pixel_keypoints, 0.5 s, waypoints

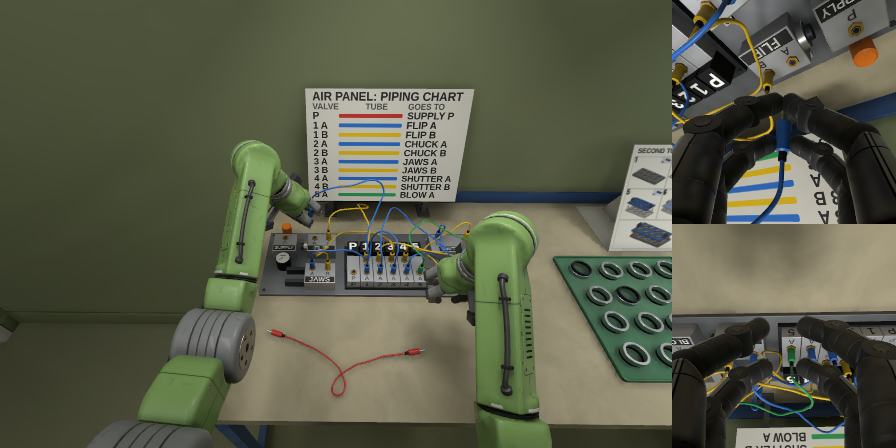R 227 137 678, -1 44 90, -100 0 -1, 19, tips 18 -18 146, 18 18 146, -18 17 147, -18 -17 147. L -74 -22 816, 29 34 89, -81 -40 42, 0, tips 18 5 146, 18 -8 146, -18 -13 146, -18 12 146. Base. Head 0 46. Camera 743, 0 -70 -72

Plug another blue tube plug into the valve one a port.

R628571499617597499599597499t500500500i500499500m500500500r500500500 L454470559471492551477497552t500496498i500505498m500506498r500495499 B500500500
